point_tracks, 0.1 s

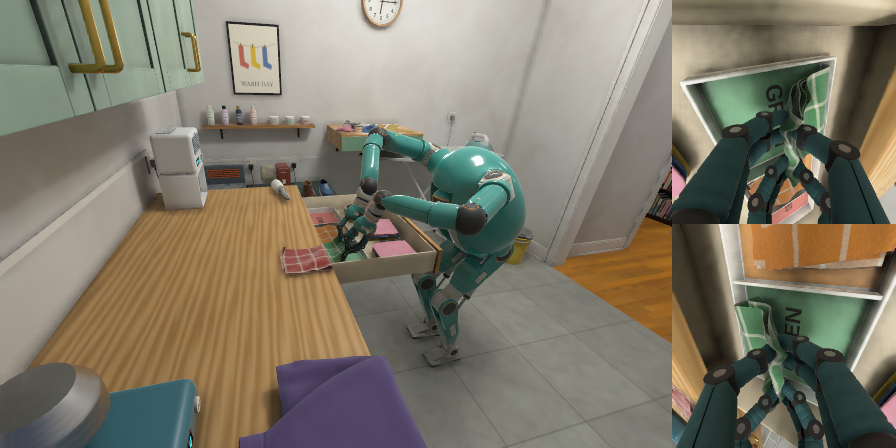R 34 61 1244, -41 90 15, 81 28 51, 0, tips 0 -15 146, 12 0 147, -12 2 147. L 55 94 1178, -49 76 42, -87 -38 -32, 0, tips 0 11 145, 12 -3 147, -12 -4 147. Base. Camera 1433, 3 -90 -44
0: (355.6, 211.4, 1.225)
1: (341.4, 237.2, 1.239)
2: (345.3, 238.4, 1.249)
3: (0.000, -0.015, 0.146)
4: (0.012, 0.000, 0.147)
5: (-0.012, 0.002, 0.147)
10: (365.4, 223.6, 1.127)
11: (346.8, 246.2, 1.175)
12: (351.2, 248.0, 1.181)
13: (0.000, 0.011, 0.145)
14: (0.012, -0.003, 0.147)
15: (-0.012, -0.004, 0.147)
base: (0.000, 0.000, 0.000)

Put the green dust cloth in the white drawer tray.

0: (358.7, 213.1, 1.233)
1: (343.9, 238.4, 1.245)
2: (347.7, 239.7, 1.255)
3: (0.000, 0.005, 0.136)
4: (0.012, -0.015, 0.139)
5: (-0.012, -0.015, 0.138)
10: (368.5, 225.6, 1.134)
11: (349.3, 247.7, 1.181)
12: (353.6, 249.6, 1.187)
13: (0.000, -0.009, 0.136)
14: (0.012, 0.014, 0.139)
15: (-0.012, 0.010, 0.139)
